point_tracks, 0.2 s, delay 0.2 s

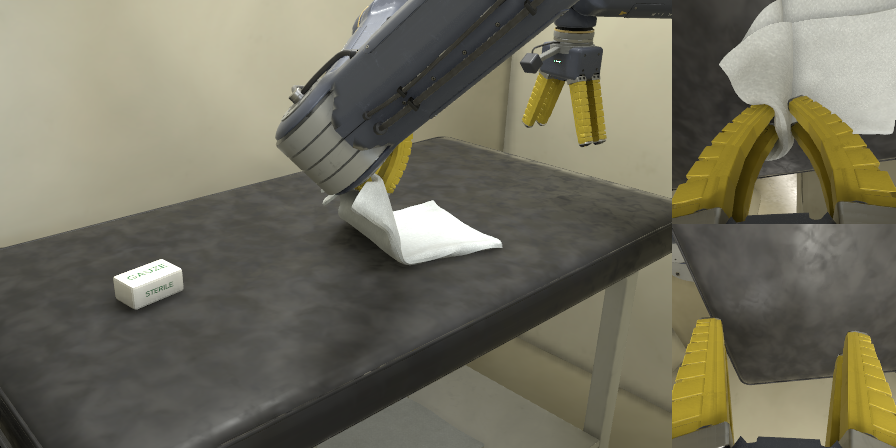R 388 -153 1258, 0 92 38, -44 -34 83, 110. L 54 -54 1122, -8 93 35, 90 -8 44, 11. Camera 474, 0 -92 -38
0: (569.1, 63.9, 1.212)
1: (588.0, 143.8, 1.204)
2: (535.4, 125.4, 1.312)
10: (378.7, 110.8, 1.080)
11: (379.3, 187.4, 1.129)
12: (361.6, 188.7, 1.115)

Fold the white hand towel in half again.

0: (569.2, 63.9, 1.212)
1: (588.0, 143.8, 1.204)
2: (535.5, 125.3, 1.312)
10: (396.7, 102.2, 1.090)
11: (392.8, 179.2, 1.135)
12: (376.4, 179.4, 1.122)
